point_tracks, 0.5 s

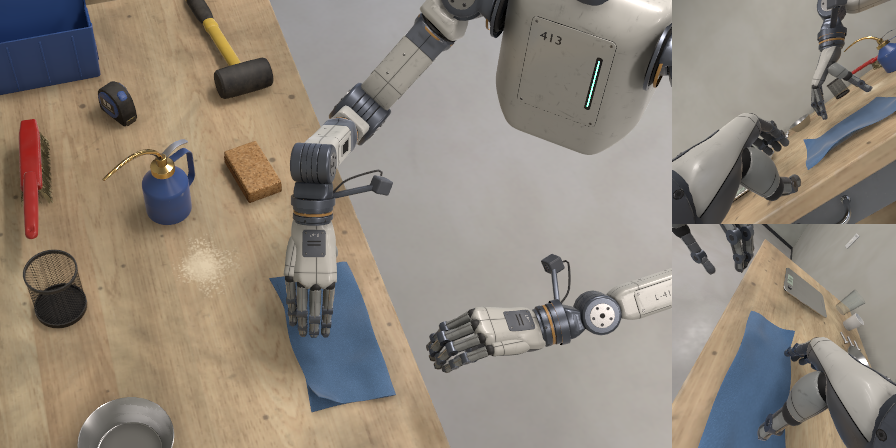R -23 115 1689, -3 63 78, 1 78 -63, 96, tips 15 -12 123, 21 106 124, 4 106 125, -13 107 121, -28 101 104. L 165 190 1607, -69 56 46, 70 34 63, 44, tips 15 -17 125, 21 -76 125, 4 -76 125, -13 -77 122, -27 -79 109. Camera 1436, 1 -64 -77
0: (322.1, 249.8, 1.596)
1: (320.1, 267.2, 1.725)
2: (320.4, 328.8, 1.652)
3: (0.015, -0.012, 0.123)
4: (0.021, 0.106, 0.124)
5: (0.004, 0.106, 0.125)
6: (-0.013, 0.107, 0.121)
7: (-0.028, 0.101, 0.104)
10: (509.6, 309.4, 1.552)
11: (461.2, 358.0, 1.627)
12: (433.4, 346.4, 1.587)
13: (0.015, -0.017, 0.125)
14: (0.021, -0.076, 0.125)
15: (0.004, -0.076, 0.125)
16: (-0.013, -0.077, 0.122)
17: (-0.027, -0.079, 0.109)

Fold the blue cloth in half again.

0: (334.8, 262.6, 1.593)
1: (321.2, 281.1, 1.720)
2: (343.8, 340.3, 1.651)
3: (0.015, -0.013, 0.122)
5: (0.004, 0.107, 0.125)
6: (-0.012, 0.107, 0.122)
7: (-0.028, 0.104, 0.102)
10: (509.1, 309.4, 1.551)
11: (461.0, 357.9, 1.627)
12: (433.1, 346.5, 1.587)
13: (0.015, -0.016, 0.124)
15: (0.005, -0.077, 0.126)
